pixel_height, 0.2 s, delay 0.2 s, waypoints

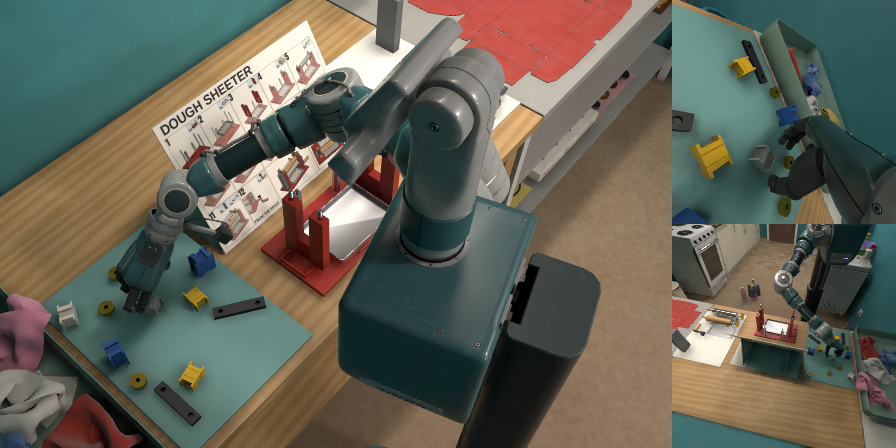R -351 1156 716, -32 94 11, -32 0 -95, 48, tips 15 15 124, 23 78 125, 6 78 125, -10 40 66, -21 39 59. Base. Camera 1220, 0 80 60, 100 0 0

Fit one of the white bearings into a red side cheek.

R146293058500501500501t500500500i500501500m500501500r500500500l500499500 B500500500
